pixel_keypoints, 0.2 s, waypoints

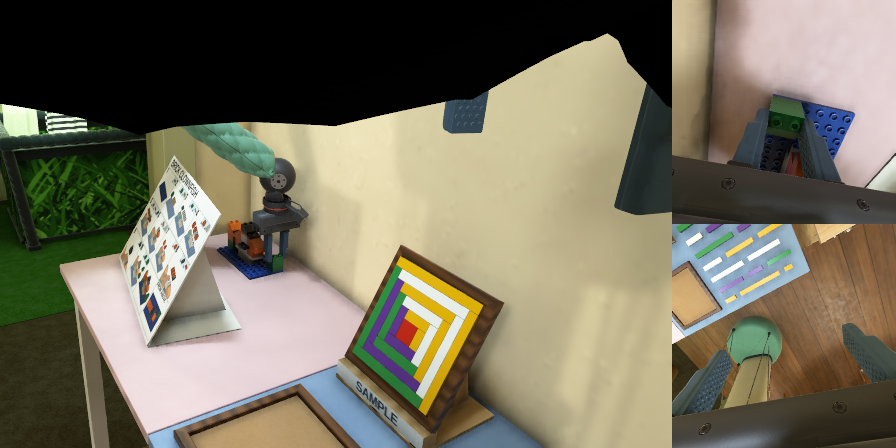R 90 -38 253, -7 92 38, 35 37 -86, 110. L -152 78 1445, -6 92 38, -81 17 -56, 30. Base. Camera 672, 6 -92 -38

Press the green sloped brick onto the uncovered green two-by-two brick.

R769062499625327500828442500 L440478500428548497451540503 B500500500
